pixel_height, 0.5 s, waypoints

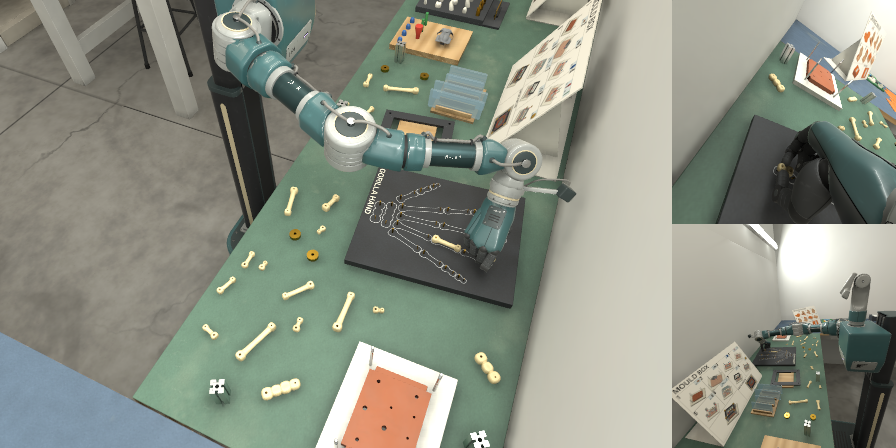R 311 848 536, 8 100 -4, -53 1 -85, 0, tips 17 35 106, 19 56 108, 6 44 66, -10 42 59, -21 41 53. Base. Camera 877, -1 80 60, 100 1 0

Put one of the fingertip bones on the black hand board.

R486262025t501502499i500497499m500500500r500500500l500500500 B500500500
